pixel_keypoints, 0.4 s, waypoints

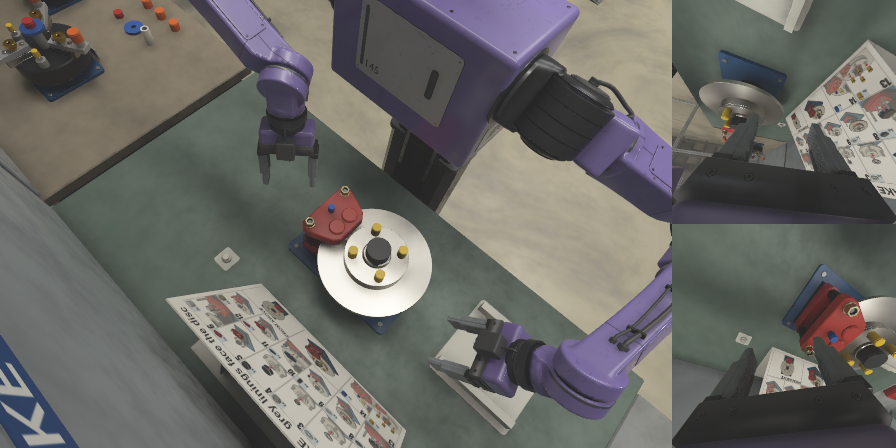R -91 -92 805, -5 66 75, 100 6 2, 79. L 186 198 681, -59 3 81, -51 76 -40, 68. Base. Camera 888, 5 -44 -90

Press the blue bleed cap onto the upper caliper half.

R405331512383397518434418505 L678702499597715497622639502 B500500500
